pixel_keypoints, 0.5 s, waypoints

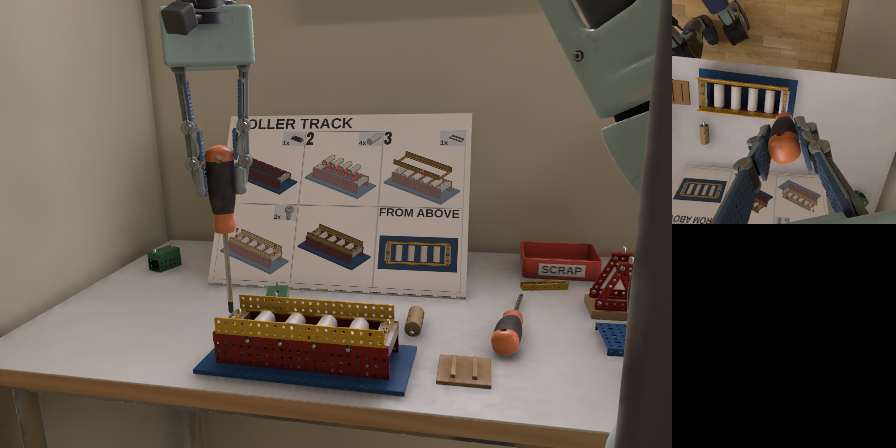R -133 -56 681, 3 97 25, -99 6 -12, 31. Base. Camera 347, -3 -97 -26

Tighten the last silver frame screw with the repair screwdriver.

R376280502398441482372437524 B500500500
